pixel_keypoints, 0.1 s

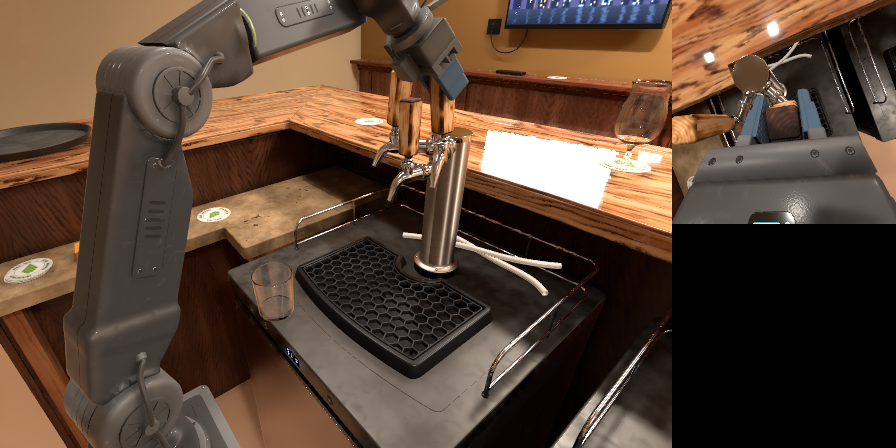R 175 -221 592, 65 50 58, 41 41 -81, 34. Camera 523, -3 -87 -48

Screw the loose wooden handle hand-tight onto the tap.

R561200544603287502614293503
